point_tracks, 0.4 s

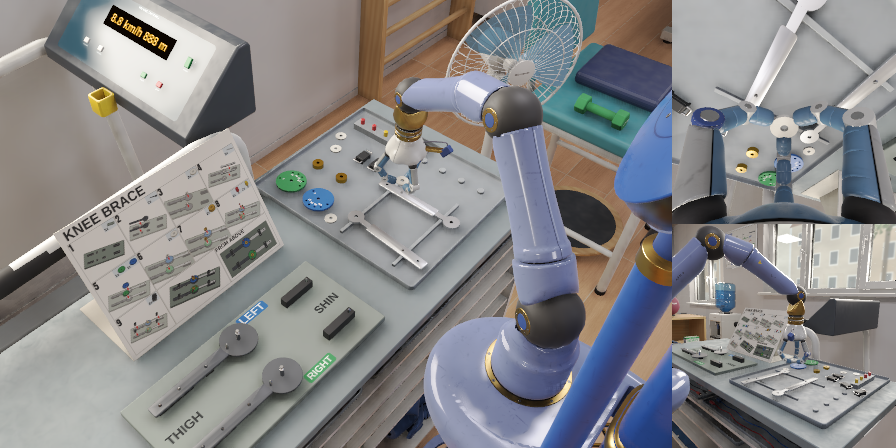R 156 -94 1549, -1 69 72, -64 55 -53, 25, tips 0 -21 132, 18 9 132, -18 10 132. Base. Camera 1138, 1 -69 -72
0: (405.8, 143.4, 1.462)
1: (406.7, 178.2, 1.561)
2: (395.5, 188.0, 1.537)
3: (0.000, -0.021, 0.132)
4: (0.018, 0.009, 0.132)
5: (-0.018, 0.010, 0.132)
base: (0.000, 0.000, 0.000)

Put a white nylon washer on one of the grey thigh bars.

0: (381.8, 162.5, 1.419)
1: (382.4, 198.9, 1.514)
2: (374.4, 205.9, 1.497)
3: (0.000, -0.019, 0.130)
4: (0.013, 0.008, 0.130)
5: (-0.014, 0.008, 0.129)
